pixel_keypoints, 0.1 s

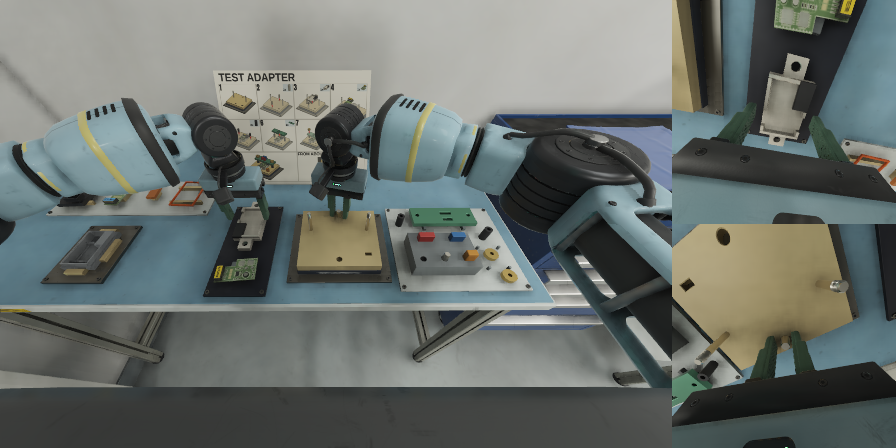R 8 -29 550, 0 65 76, -97 -20 16, 22. L -211 -24 536, 0 64 77, -100 0 0, 75. Base. Head 0 50. Camera 1308, 0 -64 -77

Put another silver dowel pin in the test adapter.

R503411471 L393422500392483500431483500 B500500500 E500499
